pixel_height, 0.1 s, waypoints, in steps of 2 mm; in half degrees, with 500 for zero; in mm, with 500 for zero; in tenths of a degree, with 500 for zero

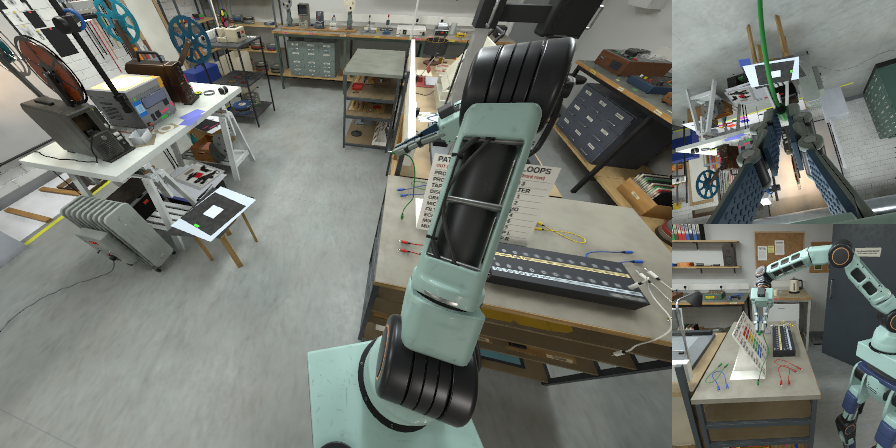R 203 374 624, -73 64 23, -30 0 -96, 10. Base. Camera 1588, 0 76 65, 100 0 0

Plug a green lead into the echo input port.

R401148607500501500490 B500500500
